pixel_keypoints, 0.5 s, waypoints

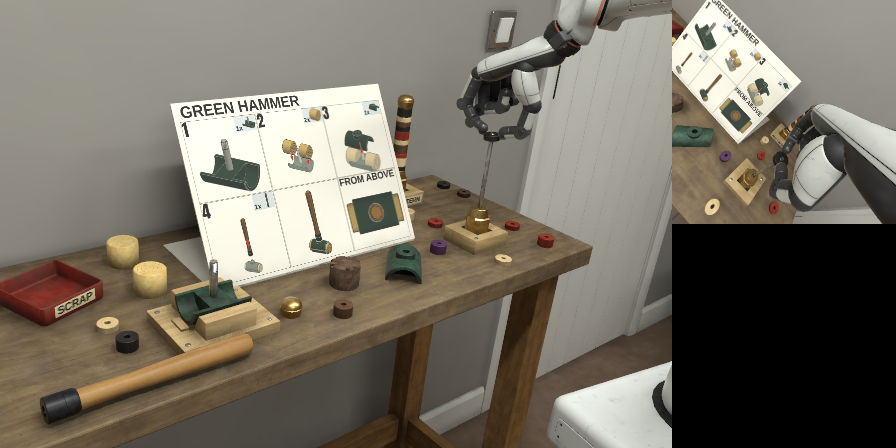R 280 -157 1276, -9 90 42, -79 -33 53, 10, tips 25 43 154, 26 86 157, 9 63 91, -15 60 82, -31 58 74. Base. Camera 561, 7 -91 -41

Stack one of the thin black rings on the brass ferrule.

R666283511657383507647379503t500504499i501497499m500500500r500500500l501500500 B500500500
